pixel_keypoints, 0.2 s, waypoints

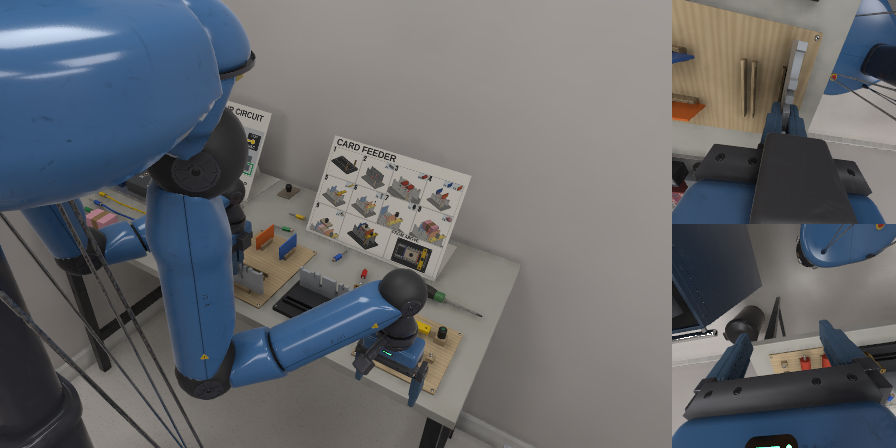R 92 290 865, -5 82 57, -86 -32 39, 94. L -256 108 1206, -6 82 57, -50 47 -72, 12. Base. Camera 855, 5 -82 -57

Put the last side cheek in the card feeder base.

R557668500 L405493476405555480410549473 B500499500
